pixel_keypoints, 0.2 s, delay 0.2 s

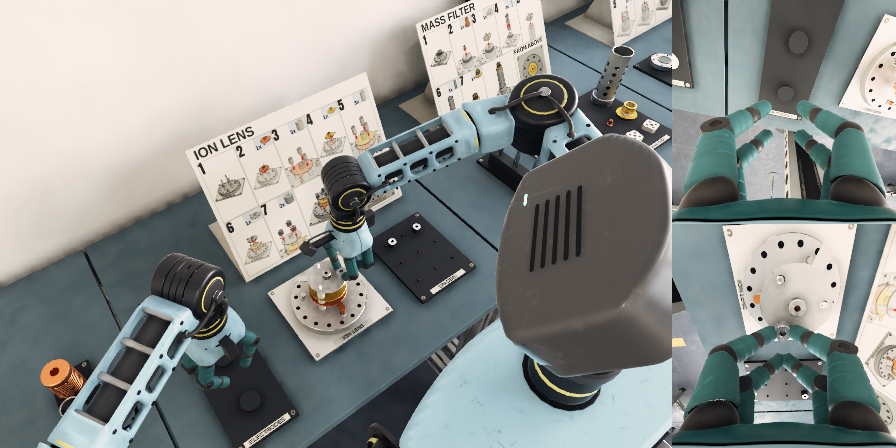R 25 78 942, 4 63 77, -55 -64 55, 10, tips 18 -14 130, 19 12 130, -19 4 131, -19 -6 131. L -169 215 775, 4 63 77, 67 -59 45, 25, tips 19 21 131, 19 -21 131, -19 -20 131, -19 20 131. Base. Camera 892, -4 -63 -77

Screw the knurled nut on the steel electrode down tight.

R512502497515569499511557494t501524487i500465476m500463471r500536472 L373650500401692498380720501t500500500i500500500m500500500r500500500 B500500500
